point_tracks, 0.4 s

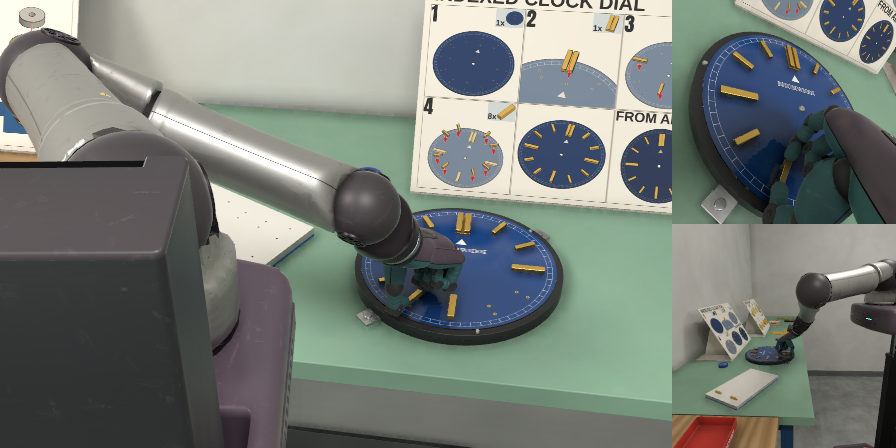R 97 96 1232, 3 82 58, 65 -45 61, 13, tips 17 27 107, 17 66 107, 7 45 63, -10 43 56, -22 42 50. Base. Camera 812, -2 -82 -58
0: (415.8, 221.0, 1.163)
1: (405.5, 307.3, 1.222)
2: (421.8, 293.9, 1.242)
3: (0.017, 0.027, 0.107)
4: (0.017, 0.066, 0.107)
5: (0.007, 0.045, 0.063)
6: (-0.010, 0.043, 0.056)
7: (-0.022, 0.042, 0.050)
base: (0.000, 0.000, 0.000)

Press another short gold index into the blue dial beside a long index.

0: (415.4, 224.9, 1.166)
1: (408.4, 308.0, 1.230)
2: (418.2, 300.0, 1.242)
3: (0.018, 0.043, 0.099)
4: (0.020, 0.051, 0.101)
6: (-0.010, 0.042, 0.056)
7: (-0.021, 0.041, 0.051)
